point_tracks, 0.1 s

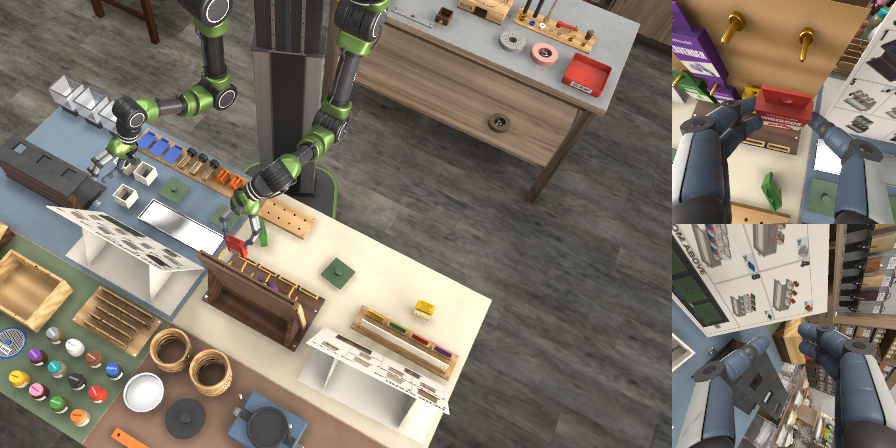R -728 -146 1793, -63 77 9, -28 -12 -95, 32, tips 0 -25 145, 12 23 146, -12 24 147. L -294 43 1726, -27 90 33, -94 -33 12, 50, tips 0 34 145, 12 -35 147, -12 -31 147. Base. Camera 2602, 8 -49 -87
0: (122.5, 145.4, 1.782)
1: (104.7, 177.4, 1.817)
2: (93.5, 174.1, 1.768)
3: (0.000, -0.025, 0.145)
4: (0.012, 0.023, 0.146)
5: (-0.012, 0.024, 0.147)
10: (245.1, 200.4, 1.687)
11: (225.4, 233.6, 1.730)
12: (246.8, 241.3, 1.722)
13: (0.000, 0.034, 0.145)
14: (0.012, -0.035, 0.147)
15: (-0.012, -0.031, 0.147)
base: (0.000, 0.000, 0.000)

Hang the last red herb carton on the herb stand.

0: (122.4, 145.5, 1.782)
1: (104.6, 177.4, 1.817)
2: (93.4, 174.2, 1.768)
3: (0.000, -0.025, 0.146)
10: (239.6, 207.1, 1.671)
11: (221.0, 240.0, 1.716)
12: (237.6, 247.1, 1.709)
13: (0.000, 0.022, 0.144)
14: (0.012, -0.023, 0.145)
15: (-0.012, -0.024, 0.145)
